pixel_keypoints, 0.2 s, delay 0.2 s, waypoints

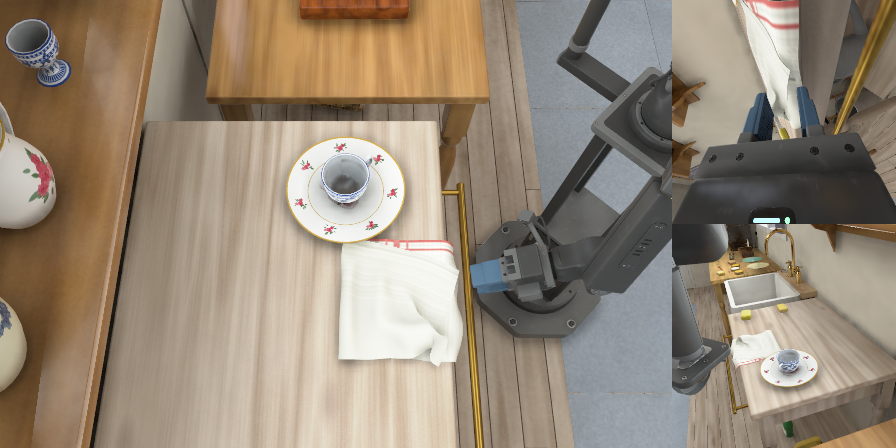R 248 94 1061, -92 22 34, 39 35 85, 32. Camera 1039, -2 -40 -92

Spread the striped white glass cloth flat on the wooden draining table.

R711558509637573512642583506
